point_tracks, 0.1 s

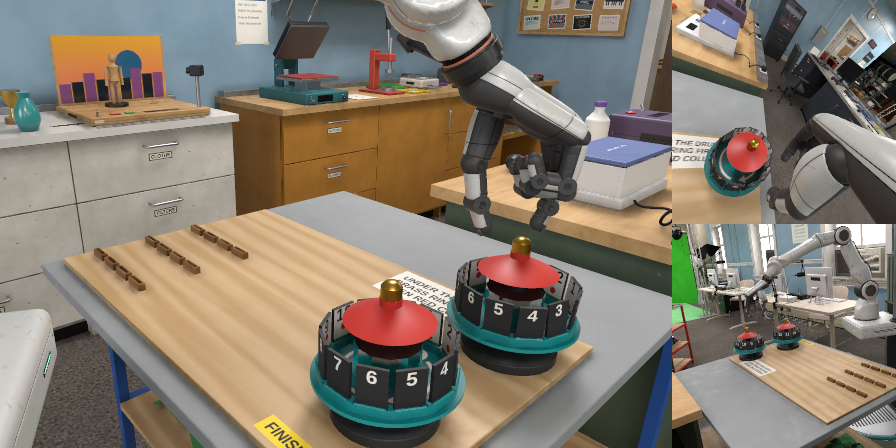R 217 -8 672, -1 94 34, 98 -5 17, 31, tips 21 30 177, 22 103 178, 9 62 105, -14 57 94, -31 55 84. Base. Camera 465, 2 -94 -34
0: (524.1, 118.4, 0.631)
1: (492.1, 217.4, 0.668)
2: (530.3, 215.5, 0.676)
3: (0.021, 0.030, 0.177)
4: (0.022, 0.103, 0.178)
5: (0.009, 0.062, 0.105)
6: (-0.014, 0.057, 0.094)
7: (-0.031, 0.055, 0.084)
base: (0.000, 0.000, 0.000)

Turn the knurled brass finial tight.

0: (522.4, 118.7, 0.620)
1: (489.4, 219.3, 0.656)
2: (527.8, 217.8, 0.664)
3: (0.021, 0.030, 0.176)
4: (0.022, 0.102, 0.178)
6: (-0.014, 0.057, 0.093)
7: (-0.030, 0.055, 0.084)
